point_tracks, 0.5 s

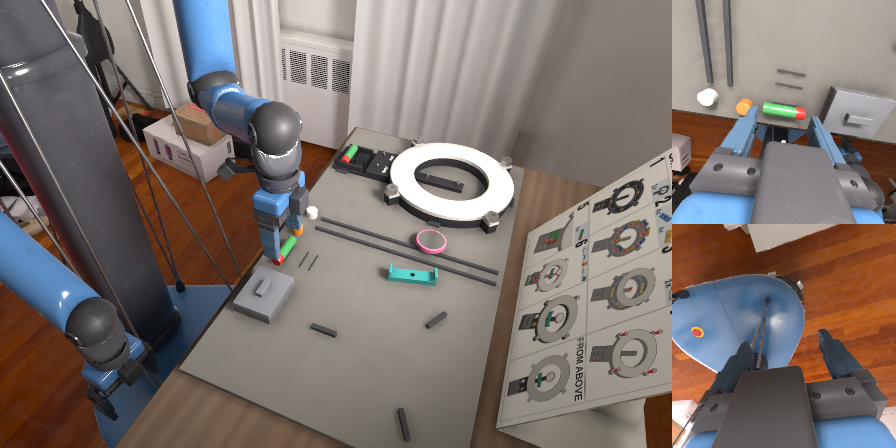R -392 317 872, -3 73 69, -47 60 -65, 94. L -95 23 815, -3 73 68, -39 62 -68, 72. Base. Camera 1393, 3 -73 -69
0: (110.7, 355.3, 0.789)
1: (151.9, 364.5, 0.909)
2: (106.4, 414.2, 0.835)
10: (278.0, 182.7, 0.733)
11: (269.4, 252.6, 0.784)
12: (293.5, 219.8, 0.847)
base: (0.000, 0.000, 0.000)

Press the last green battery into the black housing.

0: (110.7, 355.3, 0.790)
1: (151.9, 364.6, 0.909)
2: (106.5, 414.2, 0.835)
10: (279.2, 193.0, 0.748)
11: (270.6, 261.0, 0.798)
12: (294.2, 228.1, 0.861)
